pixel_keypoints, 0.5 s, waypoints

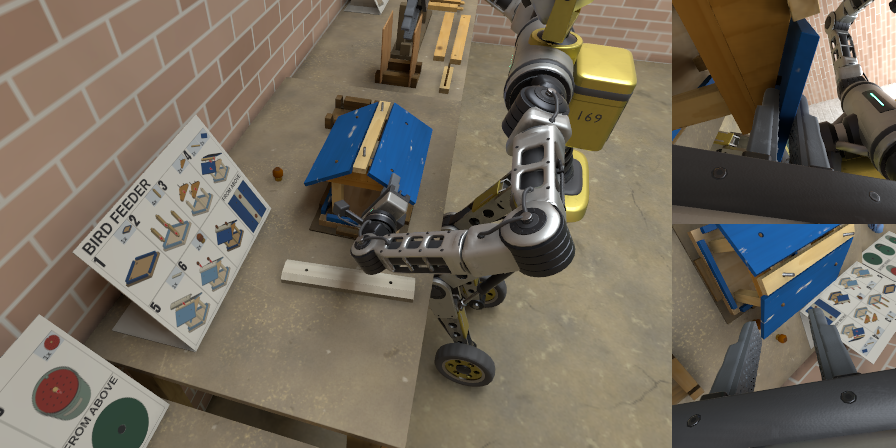R 175 -475 1051, -26 96 6, -26 -1 -97, 40. L 122 -91 934, 27 -70 66, 48 -49 -73, 10. Base. Camera 794, 0 -69 -72

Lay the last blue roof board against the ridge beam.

R583141500 L542495504556434507551441500 B500500500
